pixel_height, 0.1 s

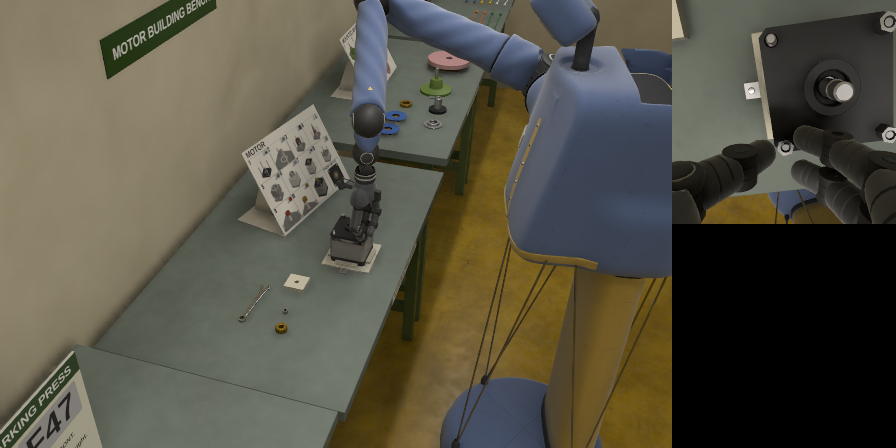R 77 1187 1703, -1 100 -1, 49 1 87, 13, tips 0 -18 177, 15 17 178, -15 17 178. Base. Camera 1319, 0 56 83, 100 0 0

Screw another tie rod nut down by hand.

R363230132501452500499t500500500i500500500m500500500 B500500500
